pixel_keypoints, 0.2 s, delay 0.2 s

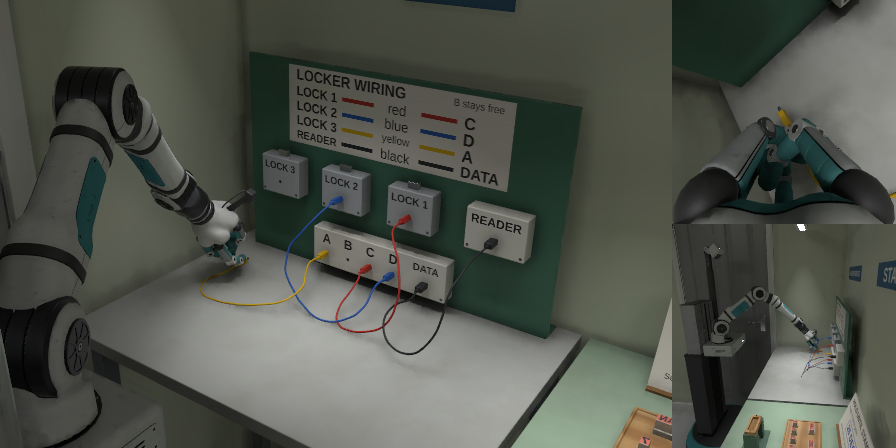R -208 48 1660, 42 47 78, -48 84 -25, 33, tips 0 20 121, -21 6 83, 15 22 146, -16 22 147, 11 14 100. Base. Camera 788, 1 -91 -41

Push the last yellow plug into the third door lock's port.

R381504511416524512402558511t500507488i501501508m500500500r500500500l506495495 B500500500
